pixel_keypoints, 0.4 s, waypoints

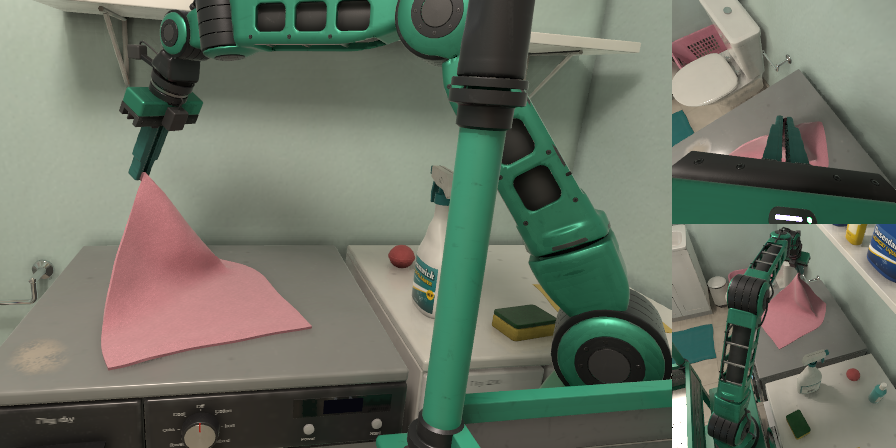R -363 -98 925, -48 73 49, 53 -21 82, 6. Camera 1266, 7 -96 -28

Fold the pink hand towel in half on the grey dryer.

R334338439305417455321413458
